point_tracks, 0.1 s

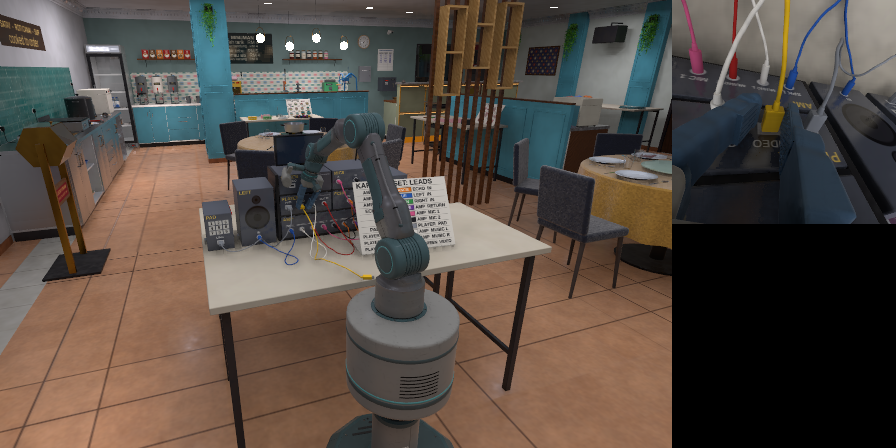R -154 -78 1731, -31 82 48, -91 -12 -39, 25. Base. Camera 1511, -1 -93 -36
0: (306.8, 180.4, 1.673)
1: (304.0, 205.5, 1.740)
2: (293.9, 204.1, 1.722)
base: (0.000, 0.000, 0.000)

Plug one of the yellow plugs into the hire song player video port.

0: (306.7, 180.3, 1.673)
1: (304.7, 205.6, 1.742)
2: (293.0, 203.9, 1.721)
